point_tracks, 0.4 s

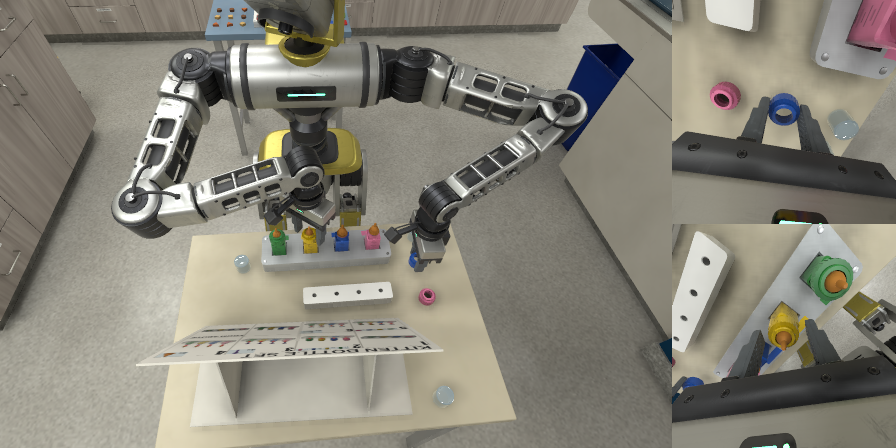R -61 20 827, -2 59 80, -83 -46 32, 52. L 191 83 848, -2 59 81, -6 -80 59, 35. Base. Camera 1614, 2 -59 -81
0: (305.9, 197.8, 0.731)
1: (321.3, 239.3, 0.815)
2: (295.9, 224.6, 0.839)
10: (428.0, 228.5, 0.751)
11: (414.2, 248.2, 0.864)
12: (418.8, 268.5, 0.832)
base: (0.000, 0.000, 0.000)

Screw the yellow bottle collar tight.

0: (290.7, 187.9, 0.697)
1: (308.3, 232.3, 0.782)
2: (282.2, 217.1, 0.805)
10: (403.9, 216.0, 0.721)
11: (387.7, 241.5, 0.828)
12: (402.1, 254.9, 0.807)
